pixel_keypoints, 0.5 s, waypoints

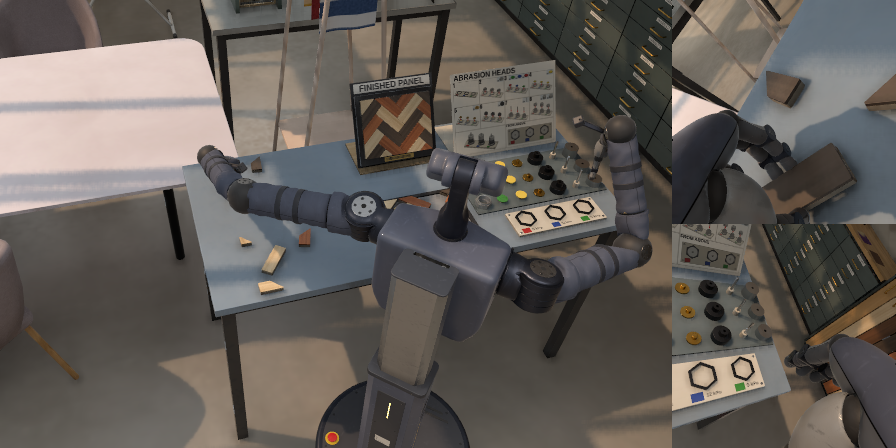R 732 -169 1839, -5 69 72, 47 -62 63, 96, tips 15 -12 123, 21 106 124, 4 106 125, -13 107 122, -28 104 102. L -348 -135 2205, -5 69 72, -31 67 -67, 30, tips 15 -23 124, 24 -69 125, 6 -69 125, -10 -41 62, -21 -40 56. Base. Camera 1530, 5 -69 -72

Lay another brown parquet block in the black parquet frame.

R773358500t500500500 L409388484407434487413425482t501483496i499509498m500509497r500499495l500499496 B500500500
